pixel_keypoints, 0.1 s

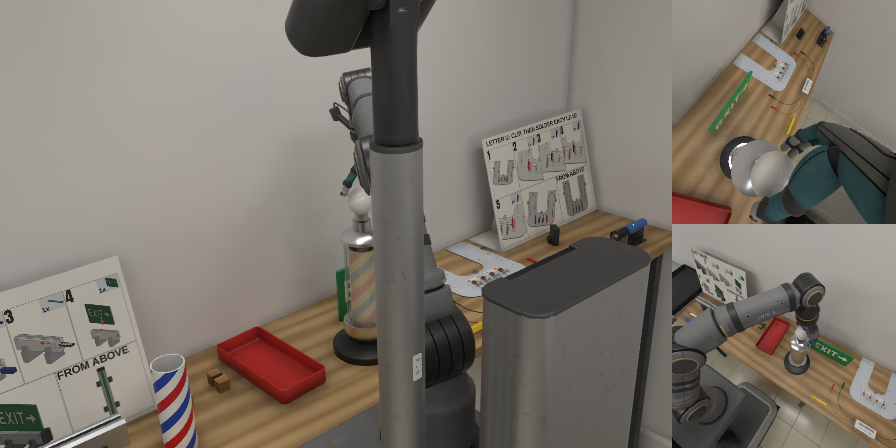R 52 -52 1398, -41 89 20, 85 29 44, 66, tips 13 0 104, 18 79 106, 3 79 105. Base. Camera 831, -6 -92 -39

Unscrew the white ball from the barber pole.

R554383474506441514547477483t500500500i500500500m500501500
